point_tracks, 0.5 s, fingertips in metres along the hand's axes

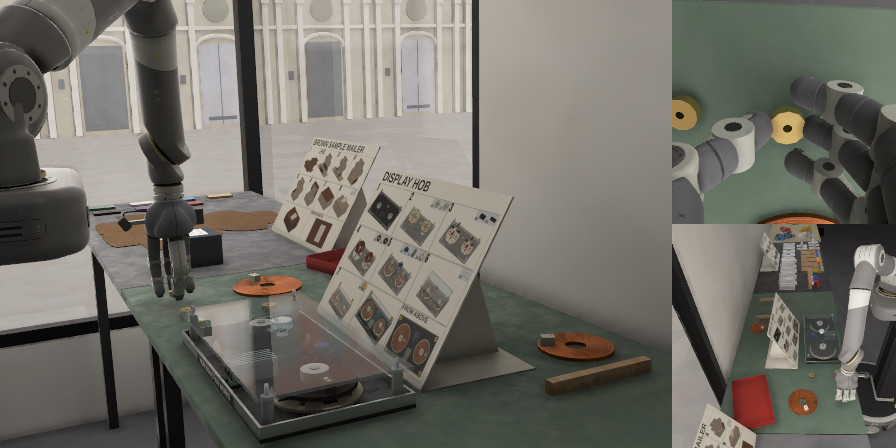R -320 124 1536, 4 98 18, -39 -15 91, 21, tips 0 -21 176, 30 13 176, 0 23 179, -30 12 176. Base. Camera 1292, -4 -98 -19
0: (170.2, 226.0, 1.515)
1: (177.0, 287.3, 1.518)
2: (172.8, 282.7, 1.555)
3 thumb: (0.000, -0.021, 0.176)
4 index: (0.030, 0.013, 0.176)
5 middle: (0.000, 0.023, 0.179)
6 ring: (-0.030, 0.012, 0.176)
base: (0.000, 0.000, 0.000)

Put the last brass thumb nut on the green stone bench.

0: (171.5, 234.4, 1.518)
1: (177.6, 294.5, 1.530)
2: (175.1, 291.4, 1.553)
3 thumb: (0.000, -0.012, 0.173)
5 middle: (0.000, 0.007, 0.173)
